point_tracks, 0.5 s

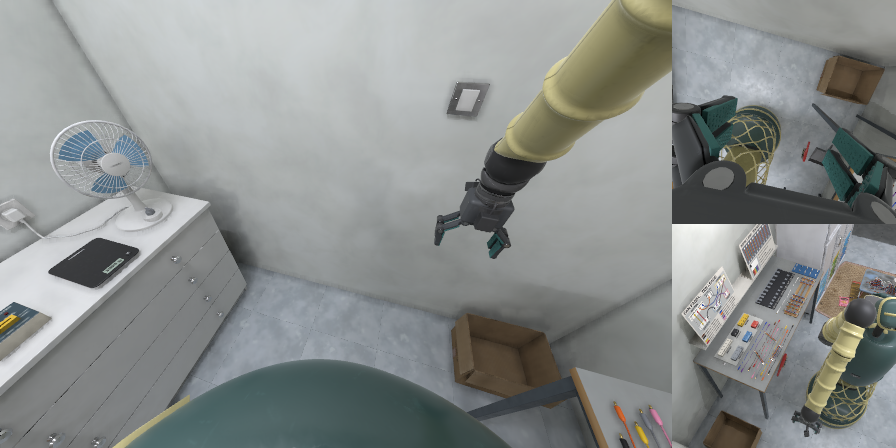R 317 51 558, 0 72 69, 95 22 -23, 112. Base. Head 19 44. Camera 633, 0 -72 -69
0: (484.3, 206.3, 0.475)
1: (434.3, 237.2, 0.573)
2: (491.5, 250.3, 0.542)
base: (0.000, 0.000, 0.000)
head: (0.330, 0.764)

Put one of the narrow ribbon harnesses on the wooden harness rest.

0: (484.9, 206.3, 0.475)
1: (434.7, 237.2, 0.574)
2: (491.9, 250.3, 0.543)
base: (0.000, 0.000, -0.268)
